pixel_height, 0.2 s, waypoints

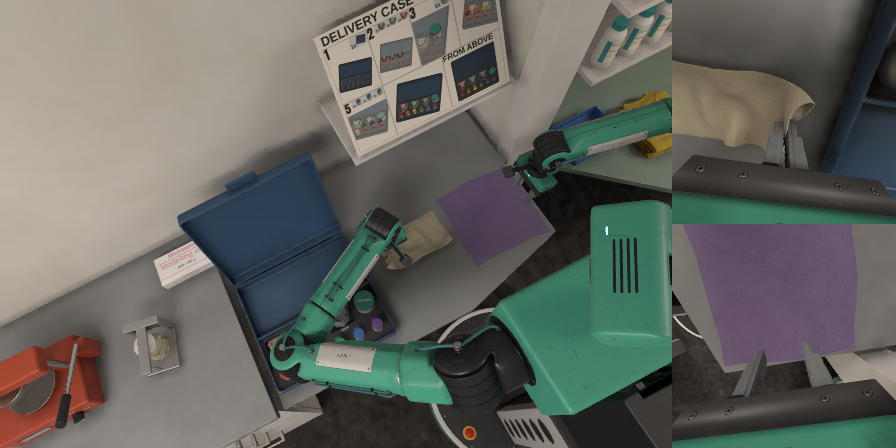R 351 1284 592, -13 99 -6, -43 0 90, 46. L -37 1312 442, 0 100 2, -90 1 -43, 4. Base. Camera 1365, -13 92 37, 99 14 0

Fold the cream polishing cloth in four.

R521190082 L385250055504501492503 B500500500
